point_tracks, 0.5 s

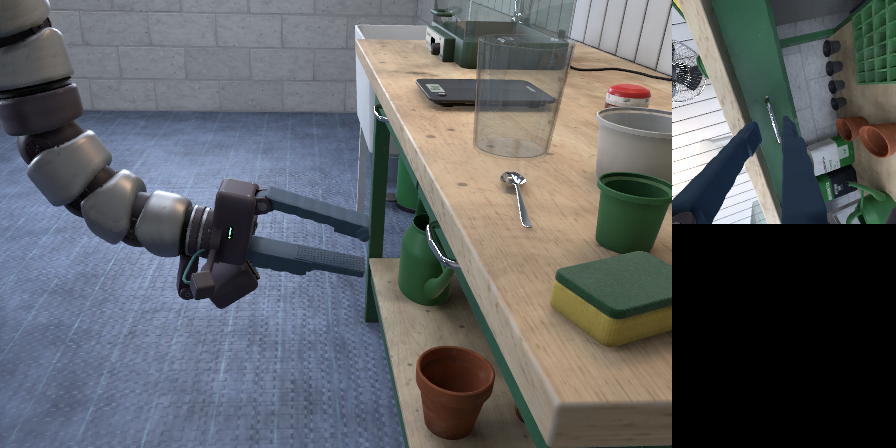R 25 48 779, 98 20 8, -21 85 48, 40. Camera 412, 2 -91 -42
0: (261.7, 242.7, 0.769)
1: (360.2, 241.4, 0.765)
2: (349.6, 280.0, 0.793)

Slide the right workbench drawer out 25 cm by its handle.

0: (276.2, 252.7, 0.796)
1: (369.3, 232.5, 0.791)
2: (366.8, 272.6, 0.817)
